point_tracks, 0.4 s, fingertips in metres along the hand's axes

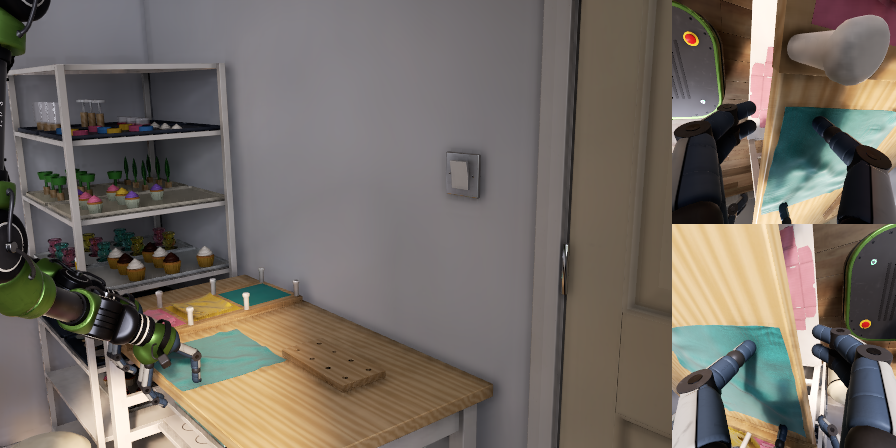R -321 331 1350, 27 86 44, -81 45 -38, 62, tips 0 -40 145, 12 39 147, -12 39 146. L -434 300 1506, 33 87 37, 69 -49 54, 62, tips 0 41 145, 12 -38 146, -12 -38 146. Base. Camera 1383, -3 -98 -21
0: (153.8, 340.1, 1.297)
1: (194.8, 375.3, 1.365)
2: (158.7, 397.1, 1.334)
3 thumb: (0.000, -0.040, 0.145)
4 index: (0.012, 0.039, 0.147)
5 middle: (-0.012, 0.039, 0.146)
10: (119.5, 311.9, 1.462)
11: (158.3, 344.8, 1.528)
12: (127.9, 366.3, 1.484)
13 thumb: (0.000, 0.041, 0.145)
14 index: (0.012, -0.038, 0.146)
15 middle: (-0.012, -0.038, 0.146)
base: (0.000, 0.000, 0.000)

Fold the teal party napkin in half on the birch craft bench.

0: (153.7, 340.9, 1.297)
1: (194.1, 376.9, 1.364)
2: (158.2, 398.1, 1.333)
3 thumb: (0.000, -0.039, 0.146)
4 index: (0.012, 0.039, 0.146)
10: (116.7, 313.0, 1.460)
11: (154.9, 346.7, 1.525)
12: (125.1, 367.4, 1.481)
13 thumb: (0.000, 0.038, 0.146)
14 index: (0.012, -0.039, 0.146)
15 middle: (-0.012, -0.039, 0.146)
